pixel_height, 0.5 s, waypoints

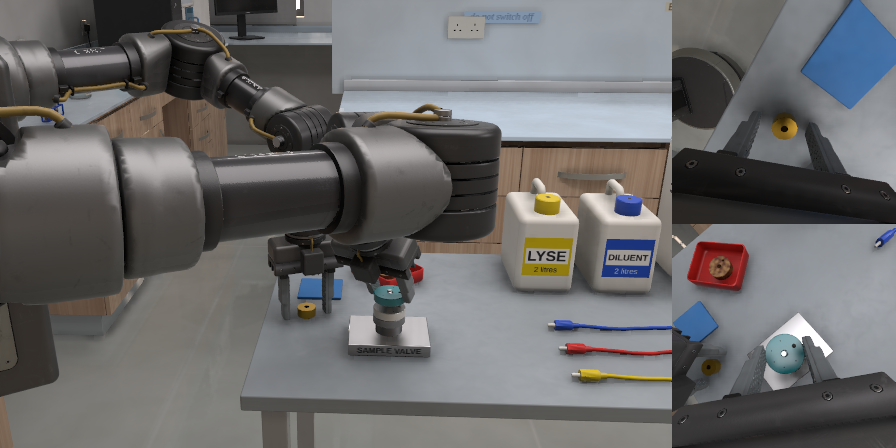R 80 448 919, 27 85 45, 86 0 -52, 46. L -48 520 997, 0 100 0, 95 0 32, 58. Camera 537, 0 35 94, 100 0 0

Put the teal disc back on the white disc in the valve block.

R389294079500500500490 L306308015
